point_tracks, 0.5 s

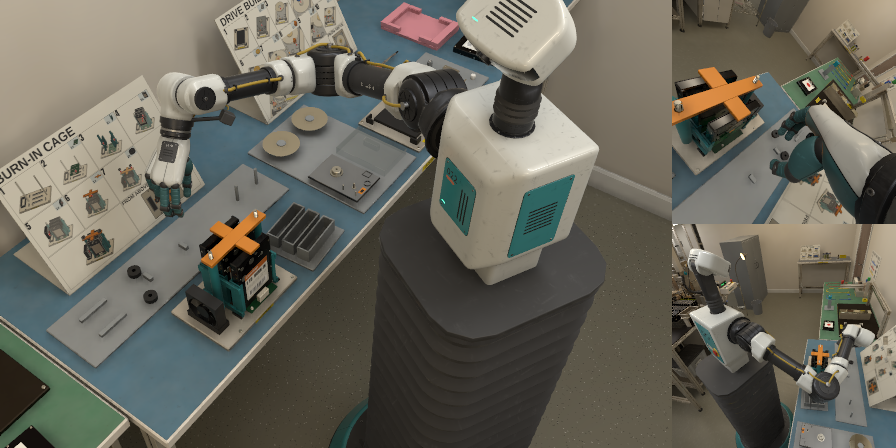R -314 -46 1509, 0 67 74, -25 71 -65, 40, tips 15 19 124, 24 74 125, 6 74 126, -10 40 66, -22 39 59. Base. Camera 2154, 1 -67 -74
0: (171.2, 156.8, 1.420)
1: (186.2, 190.4, 1.528)
2: (174.8, 210.9, 1.489)
3: (0.015, 0.019, 0.124)
4: (0.024, 0.074, 0.125)
5: (0.006, 0.074, 0.126)
6: (-0.010, 0.040, 0.066)
7: (-0.022, 0.039, 0.059)
base: (0.000, 0.000, 0.000)

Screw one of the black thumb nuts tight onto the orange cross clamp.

0: (171.0, 156.3, 1.422)
1: (186.1, 190.0, 1.530)
2: (174.8, 210.4, 1.491)
5: (0.006, 0.074, 0.125)
7: (-0.021, 0.039, 0.059)
base: (-0.015, -0.035, 0.229)
